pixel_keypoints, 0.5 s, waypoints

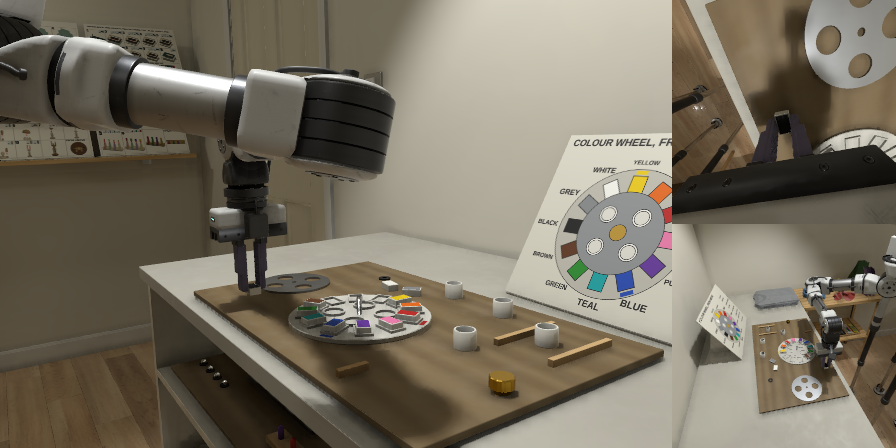R -134 92 883, 3 99 15, 87 -10 48, 18. Base. Camera 273, -3 -99 -15

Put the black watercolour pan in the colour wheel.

R482464479479580484491577475 B500500500
